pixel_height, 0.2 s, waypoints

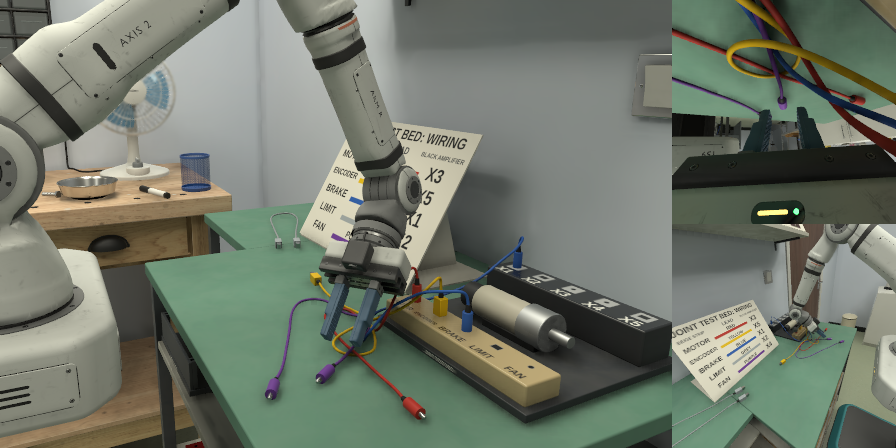R 12 327 691, -32 70 -64, 89 -2 -46, 31. Base. Camera 372, 0 26 97, 100 -1 0

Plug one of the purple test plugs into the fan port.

R333344039501500500500 B500500500
